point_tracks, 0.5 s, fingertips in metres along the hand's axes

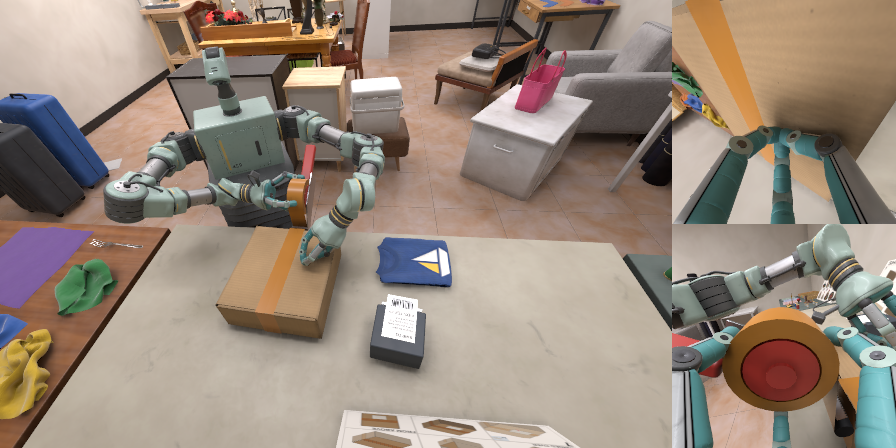R -116 -83 926, 98 9 -18, -10 99 -7, 100, tips 0 -60 147, 50 26 147, -52 25 146. L -79 97 822, -56 71 43, 77 25 59, 0, tips 0 1 144, 4 -7 147, -6 -6 147. Base. Camera 1561, -7 -70 -71
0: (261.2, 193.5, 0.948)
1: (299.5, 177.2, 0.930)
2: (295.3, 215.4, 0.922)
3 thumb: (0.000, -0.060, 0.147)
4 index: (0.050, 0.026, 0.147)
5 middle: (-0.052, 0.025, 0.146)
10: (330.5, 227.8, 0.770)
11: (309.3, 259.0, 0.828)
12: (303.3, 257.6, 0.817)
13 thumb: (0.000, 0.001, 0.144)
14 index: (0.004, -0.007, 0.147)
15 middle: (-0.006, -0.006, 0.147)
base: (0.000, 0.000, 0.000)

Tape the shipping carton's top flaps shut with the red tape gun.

0: (261.7, 196.4, 0.952)
1: (299.6, 182.6, 0.934)
2: (295.7, 215.9, 0.925)
3 thumb: (-0.001, -0.026, 0.143)
4 index: (0.025, -0.005, 0.139)
5 middle: (-0.017, 0.009, 0.140)
10: (330.0, 231.4, 0.777)
11: (315.0, 262.9, 0.848)
12: (297.3, 259.4, 0.814)
13 thumb: (0.000, -0.020, 0.128)
14 index: (-0.029, 0.016, 0.116)
15 middle: (0.026, 0.016, 0.116)
